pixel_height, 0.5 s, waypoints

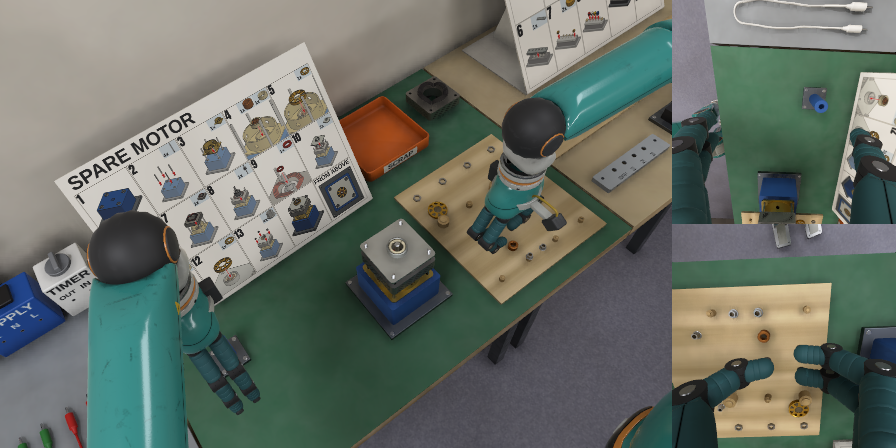R 184 719 451, 0 100 0, -81 0 -58, 17, tips 0 -18 129, 12 17 131, -12 17 131. L -217 607 237, 0 100 0, -57 0 82, 126, tips 0 76 146, 12 -74 147, -12 -74 147. Base. Camera 778, -9 82 56, 99 11 0

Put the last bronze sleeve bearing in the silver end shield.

R514238030500500500501t500500500i500500500m500501500 L214349172500500500499t500500500i500500500m500500500
